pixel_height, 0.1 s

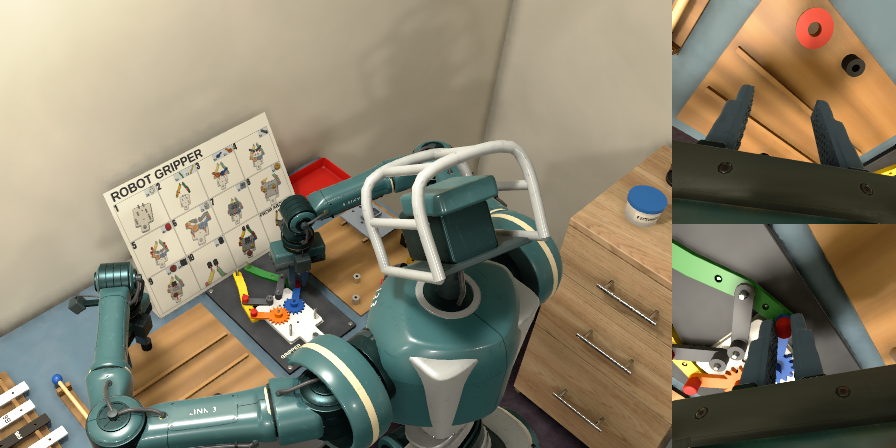R -38 1345 1157, 0 100 0, 94 0 34, 14. L -344 1277 912, 0 100 0, 30 0 95, 52. Base. Camera 1386, 2 71 70, 100 -3 0

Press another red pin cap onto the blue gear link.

R296280040500500500493 L132350108500500500500 B500500500
